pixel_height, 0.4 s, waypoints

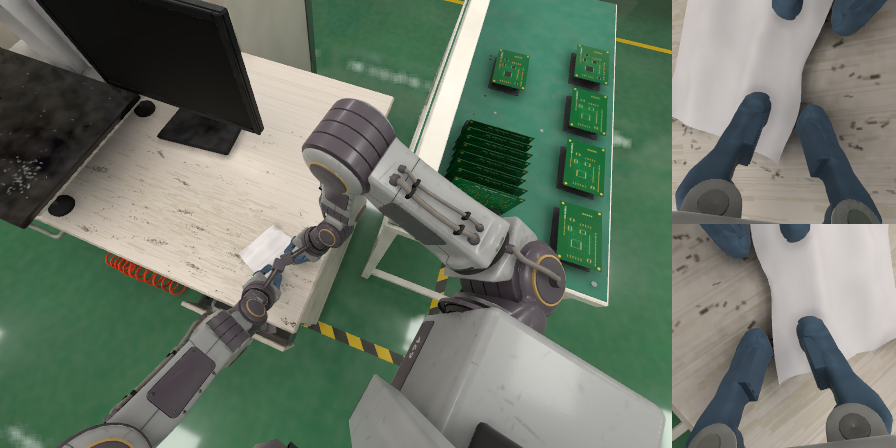R -106 659 172, -59 80 -9, -67 -42 61, 18. L -159 659 121, 4 80 60, 67 43 -61, 18. Base. Camera 682, 0 93 36, 100 0 0

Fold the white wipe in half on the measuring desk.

R293254023500500500488 L271274023500500500488 B500500500
